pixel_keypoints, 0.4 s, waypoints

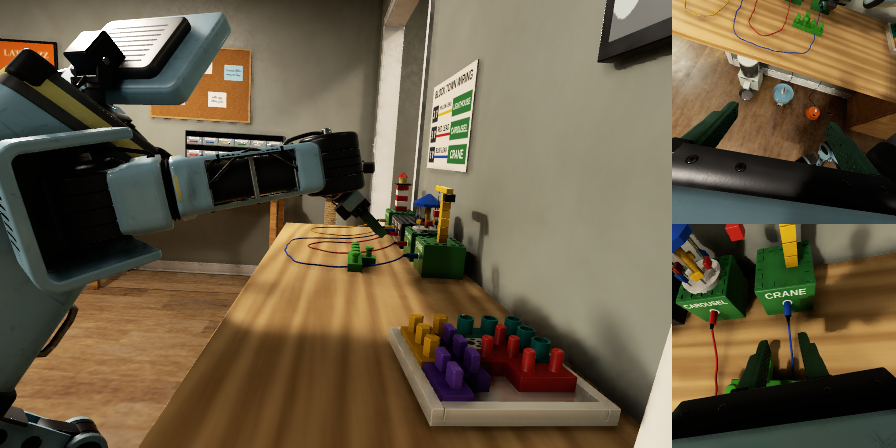R 104 15 1014, 67 71 21, 14 16 -98, 36. L -489 -190 1039, 67 72 18, 9 17 -98, 110. Base. Camera 269, 6 -99 -16

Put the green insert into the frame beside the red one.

R502466571533514555533520557 L267330500294384500314385500
